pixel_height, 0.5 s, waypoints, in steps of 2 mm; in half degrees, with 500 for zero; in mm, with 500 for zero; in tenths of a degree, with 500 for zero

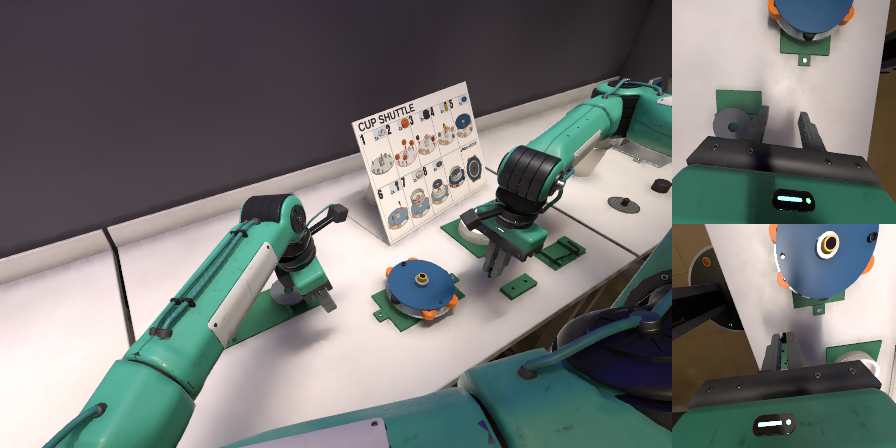R 299 510 485, 0 100 0, -51 0 86, 9. L -21 523 432, 32 94 13, 39 0 -92, 44. Base. Camera 1471, 0 64 77, 100 0 0

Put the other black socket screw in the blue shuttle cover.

R461277483500500500498 L323293474 B500500500
